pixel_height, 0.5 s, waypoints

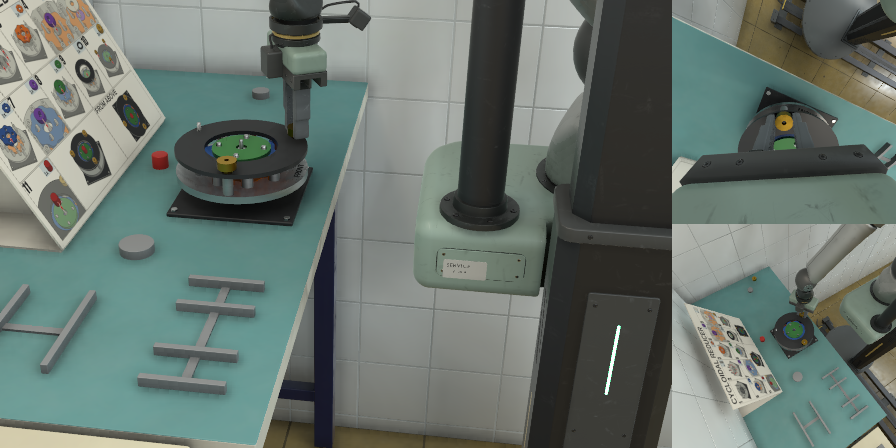R -49 524 1211, 0 100 0, 37 0 -93, 24. Camera 614, 0 49 87, 100 -1 0

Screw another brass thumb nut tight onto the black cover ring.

R297124090501577500476
